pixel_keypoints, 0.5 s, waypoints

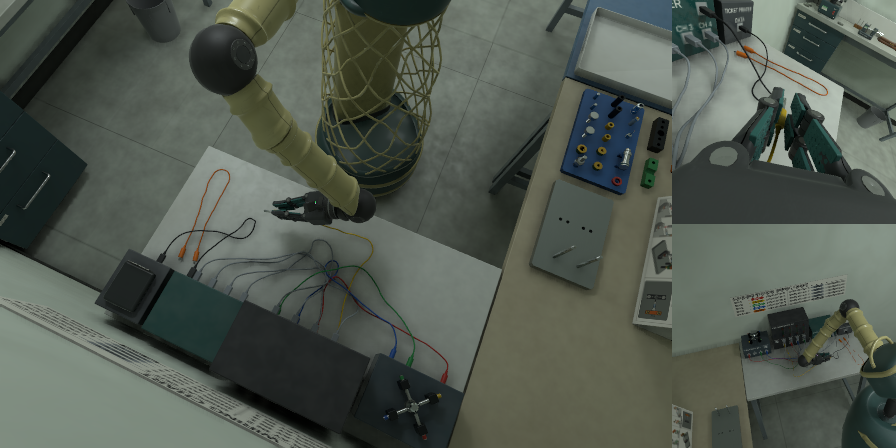R -150 -38 1148, -91 4 41, 9 -95 28, 13. Base. Camera 1175, 2 -32 -95

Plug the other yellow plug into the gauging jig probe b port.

R537442375498487369493475368 B500500500
